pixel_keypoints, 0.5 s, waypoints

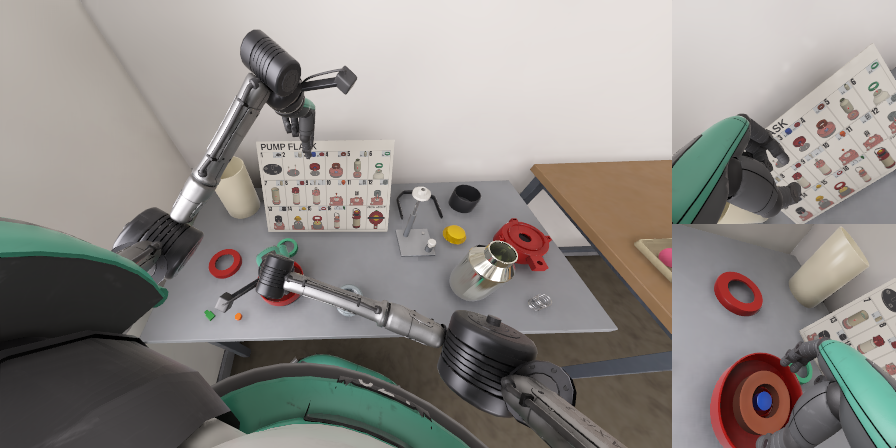R -158 140 606, 9 57 82, -53 -67 52, 84, tips 14 -2 124, 24 96 125, 7 97 125, -10 41 66, -22 39 59. L -62 -177 520, 2 62 78, -5 78 -62, 12, tips 15 -28 125, 15 -66 125, 6 -44 74, -10 -40 66, -22 -39 59. Base. Head 19 48. Camera 1343, -2 -61 -79

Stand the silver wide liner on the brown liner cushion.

R423542487447595491434553486t500500500i500500500m500500500r500500500l500500500 L465302500472390504473380496t500499499i500500500m500500500l500500500 B500500500
